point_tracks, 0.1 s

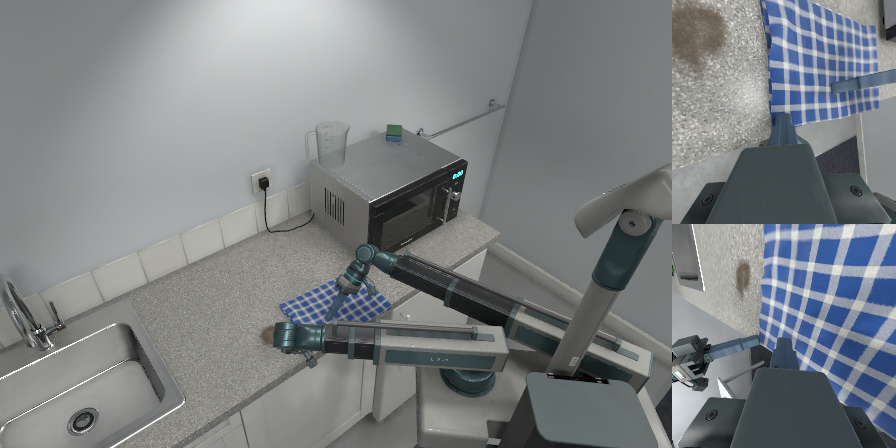R -20 298 1476, -51 85 12, 59 24 77, 0. L -78 369 1416, 23 32 92, 72 -69 5, 0. Camera 2107, 0 -78 -62
0: (347.8, 284.1, 1.461)
1: (326.9, 314.6, 1.468)
2: (330.6, 315.2, 1.483)
10: (298.3, 338.4, 1.305)
11: (312.4, 339.3, 1.416)
12: (307.8, 343.8, 1.415)

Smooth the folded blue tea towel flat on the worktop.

0: (348.7, 282.5, 1.466)
1: (327.2, 312.3, 1.475)
2: (330.8, 312.8, 1.491)
10: (295.6, 337.9, 1.301)
11: (310.8, 336.5, 1.413)
12: (306.3, 341.0, 1.413)
